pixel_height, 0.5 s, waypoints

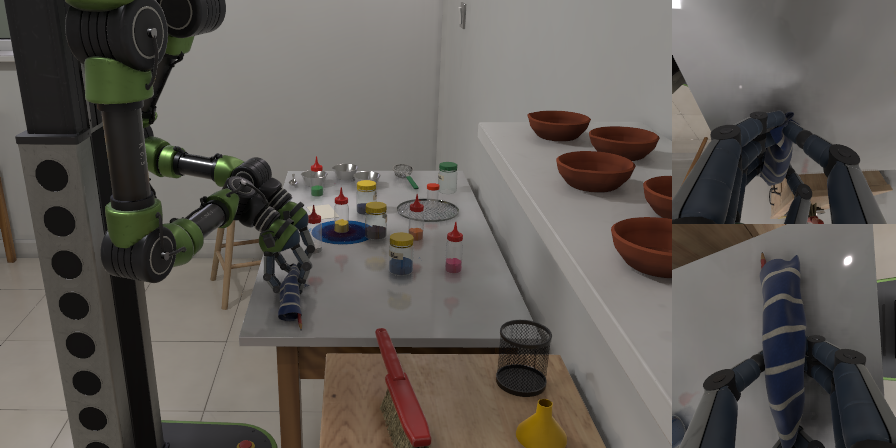R -102 700 1373, 25 89 -37, -96 28 2, 9, tips 0 -13 145, 12 14 146, -12 13 146. L -101 696 1471, 13 92 -36, 99 -12 4, 0, tips 0 7 143, 12 -8 145, -12 -8 145. Base. Camera 728, 0 37 93, 100 1 0

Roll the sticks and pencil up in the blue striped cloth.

R290289026501500503499t500500500i500500500m500500500 L293267030501501501500t500498499i500502499m500501499 B500500500
